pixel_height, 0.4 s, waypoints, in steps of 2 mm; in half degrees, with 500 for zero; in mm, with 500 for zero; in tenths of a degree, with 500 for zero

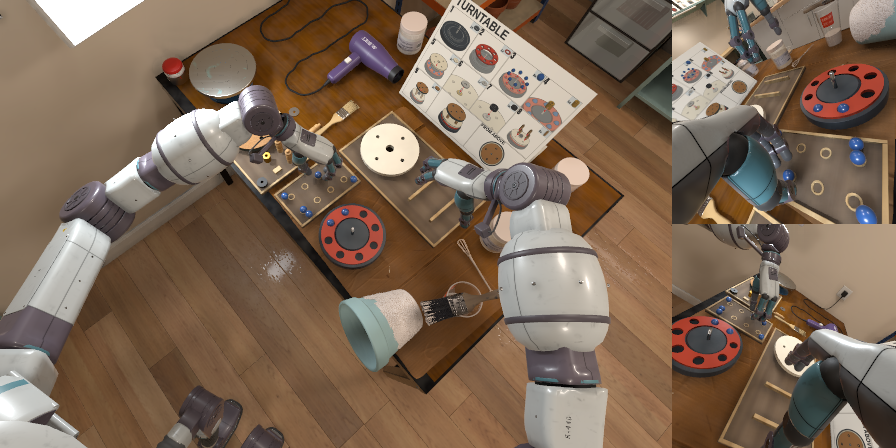R 238 791 345, 1 100 0, -61 0 80, 119, tips 21 -14 151, 30 130 153, 6 130 154. L -62 897 476, 0 100 0, -100 0 9, 29, tips 21 -33 153, 33 -83 155, 9 -83 155. Base. Camera 1695, -1 94 34, 100 1 0

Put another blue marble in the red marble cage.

R442199452t501500500i500500500m500500500 L317172393500510500499t500499500i500500500m500500500 B500500500
